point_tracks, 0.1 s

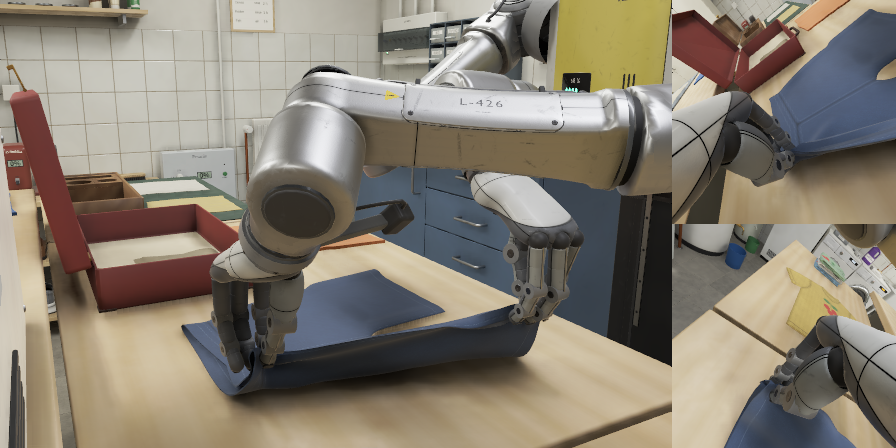R 209 89 640, 0 97 23, 41 20 -89, 0, tips 16 36 134, 25 50 134, 7 50 135, -11 51 132. L -69 129 594, -3 95 31, 52 28 -81, 0, tips 19 -52 130, 24 -64 136, 6 -59 134, -11 -56 131. Base. Camera 311, -1 -97 -23
0: (544.2, 195.0, 0.613)
1: (529.3, 305.3, 0.649)
2: (542.7, 311.5, 0.631)
3: (0.016, 0.036, 0.134)
4: (0.025, 0.050, 0.134)
5: (0.007, 0.050, 0.135)
6: (-0.011, 0.051, 0.132)
10: (263.3, 238.9, 0.557)
11: (268.5, 360.7, 0.586)
12: (259.7, 351.3, 0.602)
13: (0.019, -0.052, 0.130)
14: (0.024, -0.064, 0.136)
15: (0.006, -0.059, 0.134)
16: (-0.011, -0.056, 0.131)
base: (0.000, 0.000, 0.000)

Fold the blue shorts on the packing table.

0: (536.0, 177.0, 0.620)
1: (521.7, 286.9, 0.657)
2: (534.8, 292.6, 0.639)
3: (0.021, 0.076, 0.115)
4: (0.018, 0.031, 0.124)
5: (0.005, 0.040, 0.129)
6: (-0.011, 0.052, 0.132)
10: (259.6, 226.8, 0.563)
11: (265.0, 348.0, 0.591)
12: (256.3, 339.1, 0.607)
13: (0.021, -0.077, 0.116)
14: (0.021, -0.040, 0.126)
15: (0.006, -0.050, 0.130)
16: (-0.011, -0.055, 0.131)
base: (0.000, 0.000, -0.001)
